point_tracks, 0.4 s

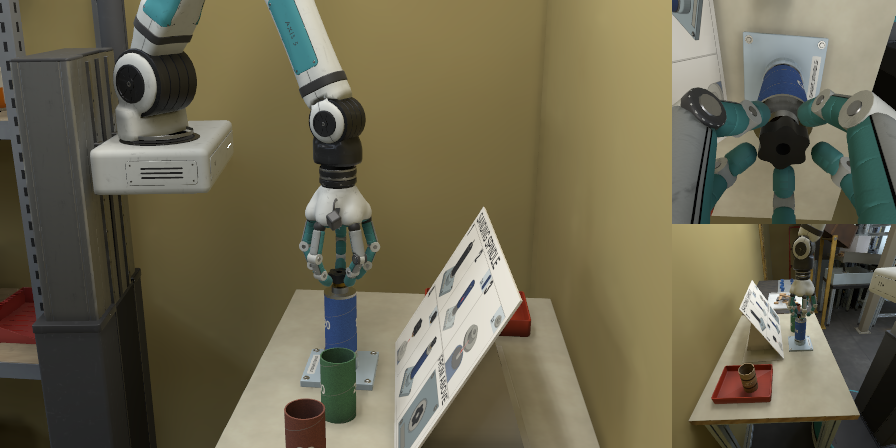R 5 80 1250, 1 96 29, -53 -24 81, 44, tips 0 -30 146, 29 -10 146, 18 25 147, -18 24 146, -29 -9 146. Camera 619, -2 -96 -29
0: (337.3, 200.9, 1.216)
1: (348.8, 277.1, 1.224)
2: (327.9, 265.8, 1.276)
3: (0.000, -0.030, 0.146)
4: (0.029, -0.010, 0.146)
5: (0.018, 0.025, 0.147)
6: (-0.018, 0.024, 0.146)
7: (-0.029, -0.009, 0.146)

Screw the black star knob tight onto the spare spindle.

0: (337.4, 201.2, 1.216)
1: (352.7, 276.2, 1.229)
2: (324.2, 267.1, 1.272)
3: (0.000, -0.031, 0.146)
5: (0.018, 0.024, 0.147)
6: (-0.018, 0.025, 0.147)
